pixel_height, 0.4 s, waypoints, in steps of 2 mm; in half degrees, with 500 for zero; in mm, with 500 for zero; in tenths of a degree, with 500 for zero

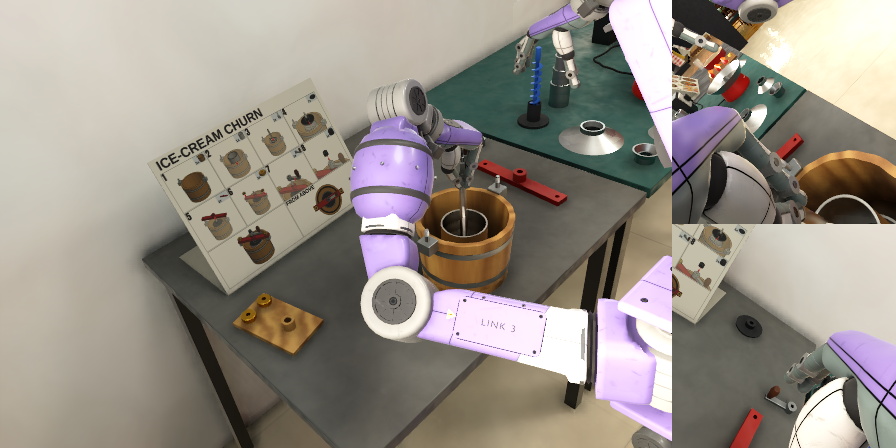R 323 481 1001, 0 100 0, -64 0 76, 96, tips 15 -12 123, 21 106 124, 4 106 125, -13 107 122. L 135 568 822, 2 99 13, -87 8 -49, 0, tips 19 -42 123, 25 -50 126, 4 -53 125, -10 -43 56. Base. Camera 1557, -9 61 79, 99 14 0

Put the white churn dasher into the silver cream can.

R545074538 L460192480500513500500t497487494i496511496m501509495r500500500
